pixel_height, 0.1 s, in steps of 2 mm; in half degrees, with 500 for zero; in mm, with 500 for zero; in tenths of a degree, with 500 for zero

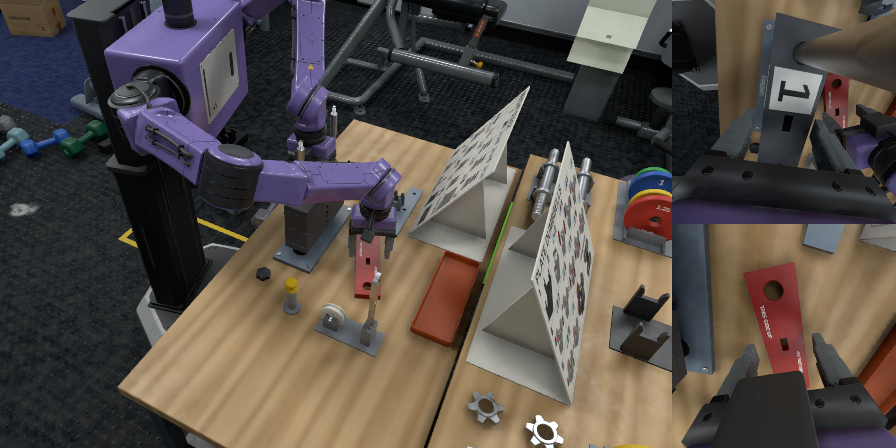R 117 845 795, 0 100 0, 100 0 -5, 72. L -16 725 884, 8 100 -4, 90 -9 -44, 72. Base. Camera 1631, 3 69 72, 100 -5 0

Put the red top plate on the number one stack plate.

R369250393 L313183454 B500500500
